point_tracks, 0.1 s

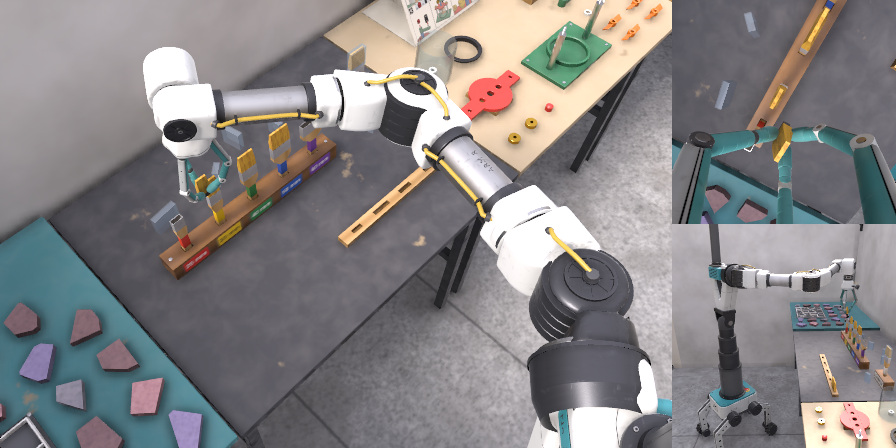R -253 -67 1181, -2 51 86, 70 62 -35, 12, tips 0 -13 200, 10 7 199, -10 7 198. Base. Camera 1188, 0 -54 -84
0: (190.9, 149.1, 1.078)
1: (196.9, 182.9, 1.186)
2: (207.5, 193.0, 1.175)
3: (0.000, -0.013, 0.200)
4: (0.010, 0.007, 0.199)
5: (-0.010, 0.007, 0.198)
base: (0.000, 0.000, 0.000)

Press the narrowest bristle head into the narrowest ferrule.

0: (161.8, 167.8, 1.083)
1: (172.0, 200.9, 1.190)
2: (178.5, 207.3, 1.183)
3: (0.000, -0.007, 0.198)
4: (0.008, 0.002, 0.198)
5: (-0.007, 0.003, 0.197)
